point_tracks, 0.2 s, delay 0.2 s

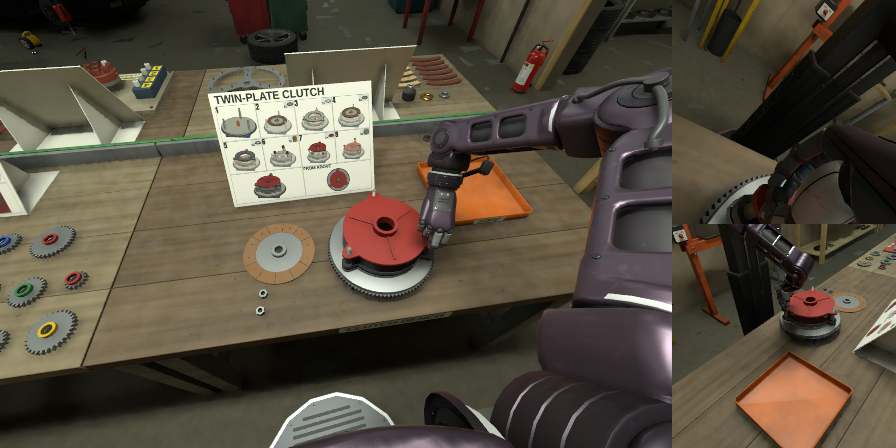R 209 31 580, 0 61 79, -19 78 -60, 10, tips 14 27 104, 20 50 104, 5 50 104, -8 36 47, -18 35 43. Base. Head -13 52. Camera 1451, 0 -62 -79
0: (452.3, 199.3, 0.485)
1: (432.7, 231.7, 0.589)
2: (433.1, 243.3, 0.571)
3: (0.014, 0.027, 0.104)
4: (0.020, 0.050, 0.104)
5: (0.005, 0.050, 0.104)
6: (-0.008, 0.036, 0.047)
7: (-0.018, 0.035, 0.043)
base: (0.000, 0.000, 0.000)
head: (-0.231, 0.907)

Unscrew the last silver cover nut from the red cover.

0: (451.1, 199.7, 0.486)
1: (431.9, 232.2, 0.590)
2: (432.2, 243.5, 0.572)
3: (0.014, 0.026, 0.104)
4: (0.019, 0.051, 0.104)
5: (0.005, 0.051, 0.104)
base: (0.000, 0.000, 0.001)
